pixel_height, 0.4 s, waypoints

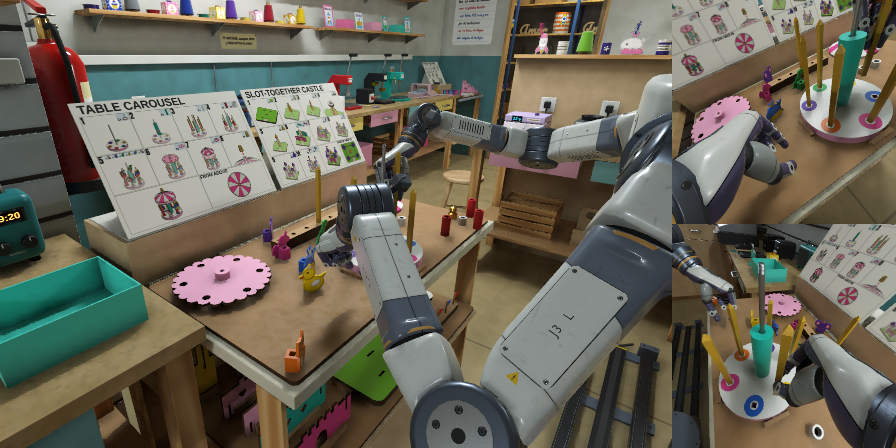R 143 323 941, 7 89 -46, -99 0 -17, 0, tips 15 34 124, 17 54 126, 7 44 63, -9 41 57, -22 41 51. L 39 383 690, 28 93 25, 66 0 -75, 11, tips 15 -28 125, 15 -65 126, 6 -43 74, -10 -40 66, -22 -39 59. Base. Camera 471, 0 39 92, 100 0 0

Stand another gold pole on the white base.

R408208124499475499499t502509498i501490496m500500500r499501499l500500500 L354266088500500500499t500500500i500500500m500500500r500500500l500500500 B500500500
